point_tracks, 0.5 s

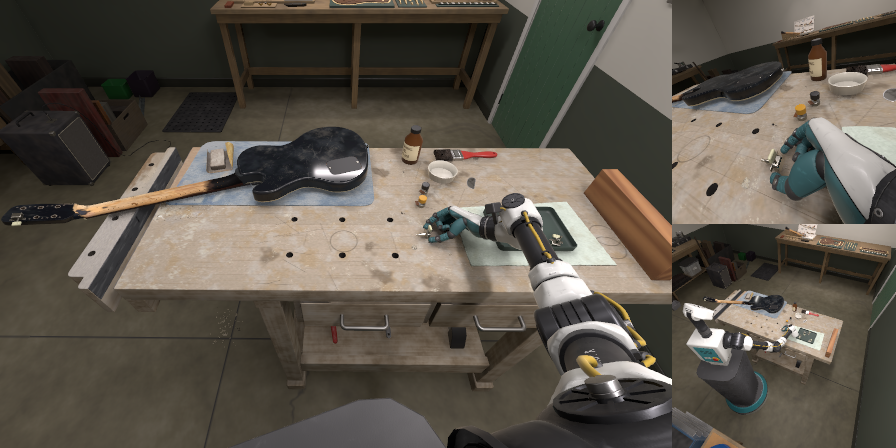R 260 23 849, -76 48 44, -8 -74 67, 19, tips 15 23 124, 15 71 125, 7 43 74, -10 40 66, -21 39 60. Base. Head -18 48. Camera 662, 0 -67 -74
0: (470.9, 209.6, 0.796)
1: (431.5, 236.8, 0.836)
2: (427.4, 226.1, 0.862)
3: (0.015, 0.023, 0.124)
4: (0.015, 0.071, 0.125)
5: (0.007, 0.043, 0.074)
6: (-0.010, 0.040, 0.066)
7: (-0.021, 0.039, 0.060)
base: (0.000, 0.000, 0.000)
head: (-0.312, 0.836)

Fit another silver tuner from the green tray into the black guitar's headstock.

0: (470.8, 210.0, 0.797)
1: (430.7, 235.4, 0.840)
2: (427.9, 227.9, 0.858)
3: (0.015, 0.031, 0.124)
4: (0.016, 0.061, 0.125)
